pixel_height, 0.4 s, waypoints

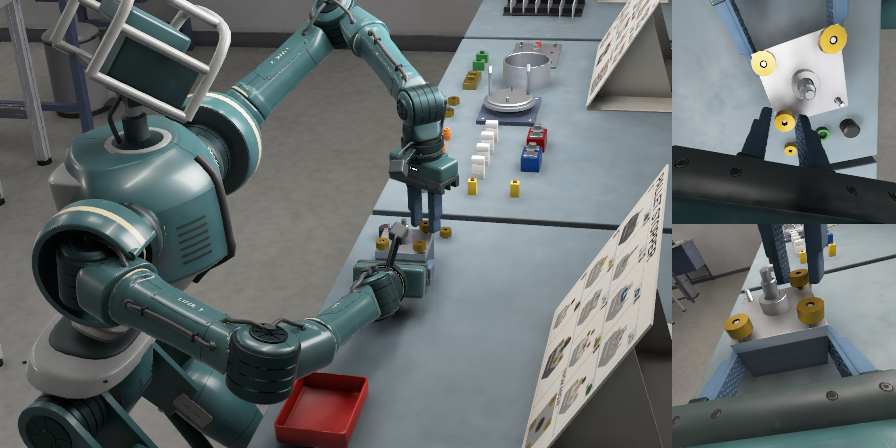R 46 917 1609, 22 29 93, 97 0 -23, 84. L 91 865 1661, 0 100 0, -72 0 70, 28. Base. Camera 943, -3 46 89, 100 7 0

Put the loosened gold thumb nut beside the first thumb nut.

R401264026500500500490 L424221077501606501500 B500500500
